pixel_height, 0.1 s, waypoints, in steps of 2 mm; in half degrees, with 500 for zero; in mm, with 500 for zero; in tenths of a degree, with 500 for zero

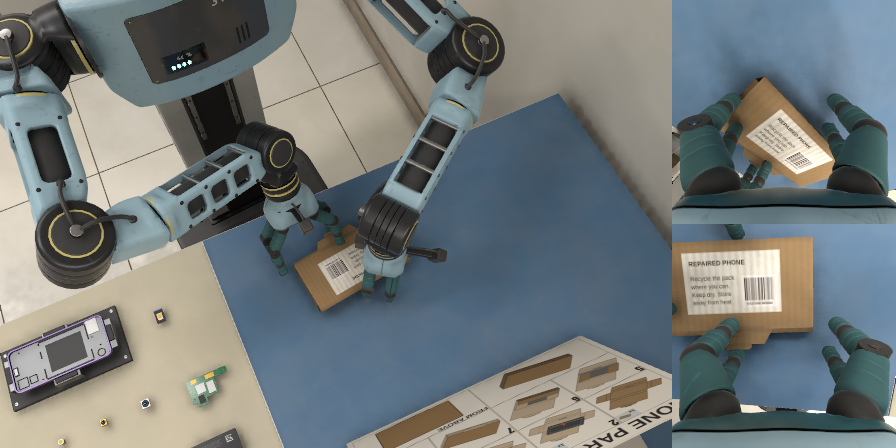R -85 1034 419, 21 91 -37, -87 1 -49, 93, tips 18 -54 131, 19 54 131, -19 54 131, -19 -54 131. L 48 1038 388, 1 99 10, -22 10 -97, 89, tips 19 53 131, 19 -53 131, -19 -57 130, -19 54 131. Base. Camera 1868, -3 91 41, 100 3 0

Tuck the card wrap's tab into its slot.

R307249417500501500499t500499500i500500500m500501499r500500500 L386266412498501499499t500500500i500500500m500515503r500500500 B500499500
